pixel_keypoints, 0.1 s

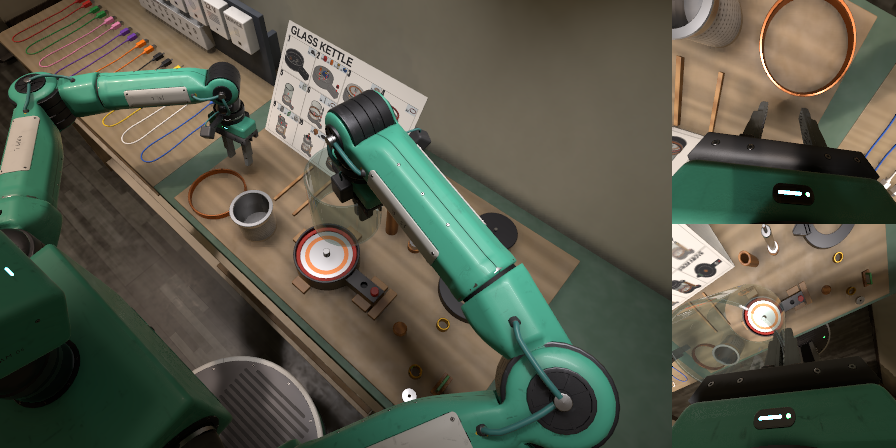R 46 -22 732, 7 51 86, 49 74 -47, 4. L -244 -173 1089, 0 63 78, -84 -42 34, 46. Base. Camera 916, -6 -51 -86

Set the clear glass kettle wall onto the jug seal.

R511435533511490527516500531 L387337516385390510407401515 B500500500
